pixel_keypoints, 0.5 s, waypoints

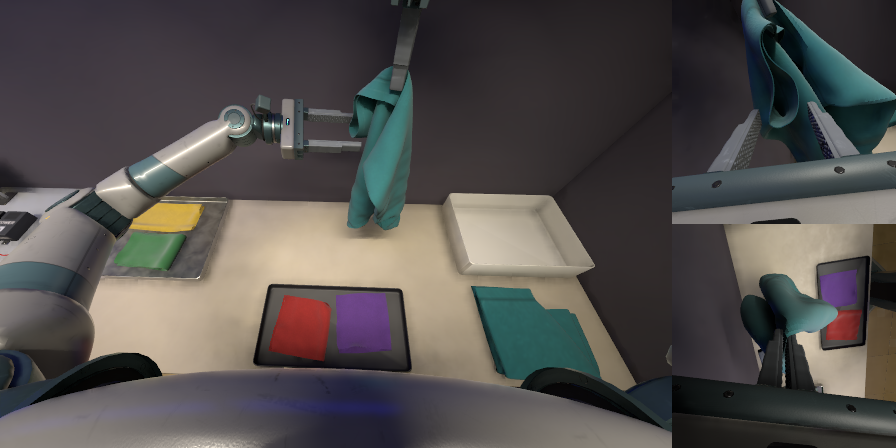R 114 -263 441, 0 56 83, -32 78 -53, 5. L 43 -214 562, 99 0 13, 4 96 -29, 66. Base. Camera 847, 0 -56 -83

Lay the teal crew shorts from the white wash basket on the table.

R578153496562281494559288500 L467359500519387501517340499 B500500500
